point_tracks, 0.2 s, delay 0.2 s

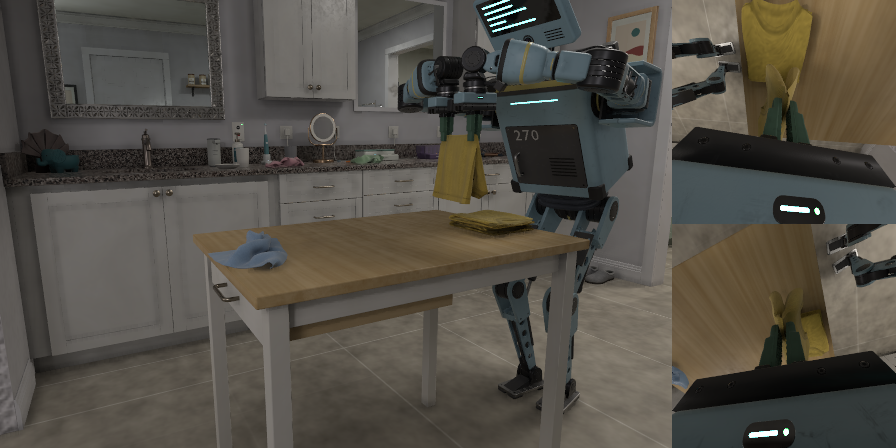R 346 -272 1418, 1 98 18, 94 -7 33, 8. L 393 -248 1289, 1 98 18, -94 7 -33, 8. Base. Camera 1017, -1 -98 -18
0: (446.4, 97.0, 1.396)
1: (441.4, 136.5, 1.413)
2: (449.1, 136.4, 1.422)
10: (474.4, 92.5, 1.267)
11: (468.4, 136.1, 1.284)
12: (476.8, 136.0, 1.294)
base: (0.000, 0.000, 0.000)

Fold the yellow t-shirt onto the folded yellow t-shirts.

0: (446.3, 97.0, 1.396)
1: (441.3, 136.5, 1.413)
2: (449.0, 136.4, 1.423)
10: (474.3, 92.5, 1.267)
11: (468.3, 136.1, 1.285)
12: (476.7, 136.0, 1.294)
base: (0.012, 0.049, -0.090)
